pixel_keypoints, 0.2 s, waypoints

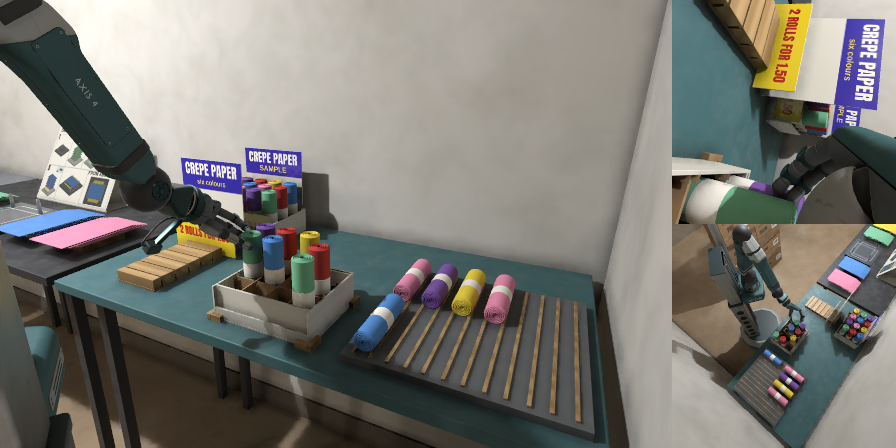R -183 31 855, 74 55 40, -25 -33 91, 43, tips 15 17 124, 22 75 126, 4 75 126. Base. Camera 432, 0 -95 -32

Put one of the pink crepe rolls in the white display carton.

R357469501409528503408512497t500500500i500501500m500500500 B500500500
